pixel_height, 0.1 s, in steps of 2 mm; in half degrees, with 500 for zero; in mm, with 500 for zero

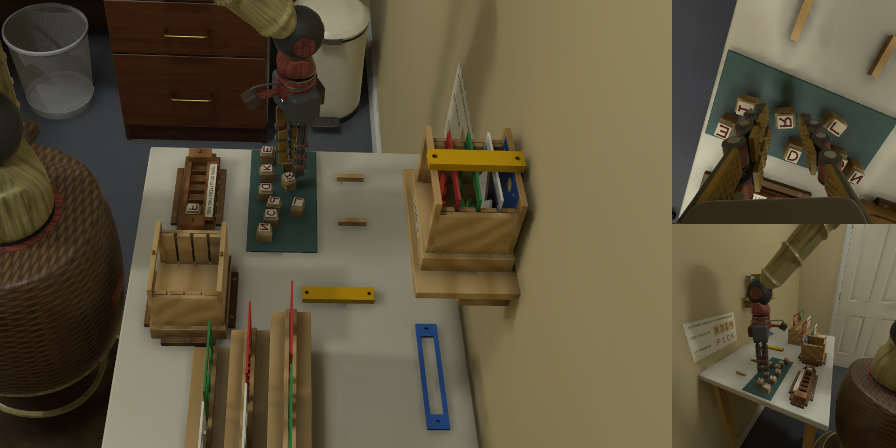R -8 1106 1114, 0 100 0, 44 0 -90, 31. Camera 1979, 5 75 66, 100 -6 0

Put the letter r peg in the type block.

R292159435500500500500
